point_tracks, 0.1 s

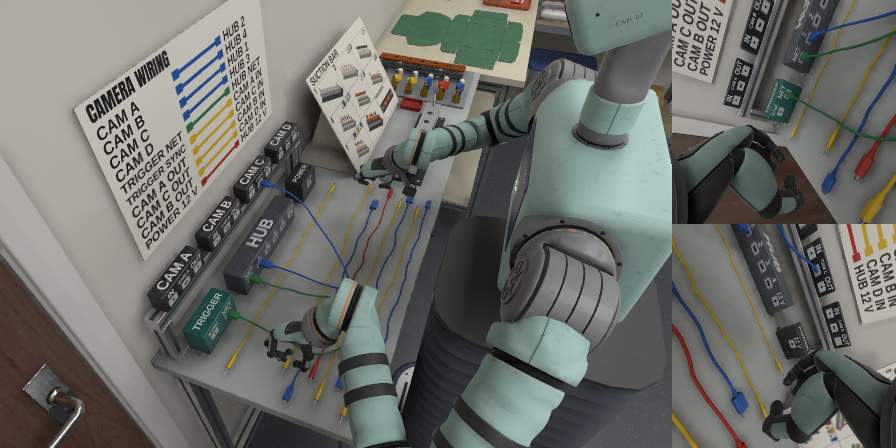R 94 -95 1133, 10 40 91, -96 -20 20, 14, tips 14 21 90, 14 58 92, 5 37 62. L -86 246 798, -15 88 45, 91 30 -29, 11, tips 14 -23 90, 15 -56 91, 6 -36 63. Base. Camera 829, 0 -70 -72
0: (371.7, 159.1, 1.024)
1: (379.6, 186.0, 1.130)
2: (366.4, 183.5, 1.136)
3: (0.014, 0.021, 0.090)
4: (0.014, 0.058, 0.092)
5: (0.005, 0.037, 0.062)
10: (293.5, 309.1, 0.745)
11: (293.7, 367.4, 0.794)
12: (278.3, 360.6, 0.803)
13: (0.014, -0.023, 0.090)
14: (0.015, -0.056, 0.091)
15: (0.006, -0.036, 0.063)
base: (0.000, 0.000, 0.000)

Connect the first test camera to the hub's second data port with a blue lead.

0: (371.0, 164.0, 1.041)
1: (379.7, 190.6, 1.145)
2: (367.0, 187.6, 1.153)
10: (291.0, 320.6, 0.754)
11: (292.6, 377.9, 0.803)
12: (276.9, 371.9, 0.810)
13: (0.015, -0.024, 0.090)
15: (0.006, -0.036, 0.062)
